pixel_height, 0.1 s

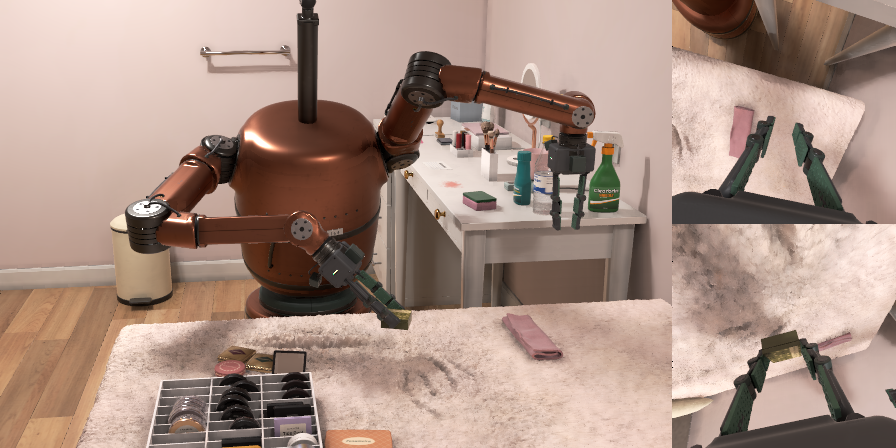R 113 706 1672, 72 67 -17, 23 0 97, 53. L 543 572 1905, 0 100 1, 100 0 10, 34. Camera 807, 0 29 96, 100 1 0

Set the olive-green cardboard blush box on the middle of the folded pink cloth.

R421305109500490500491 L566219235500500500500
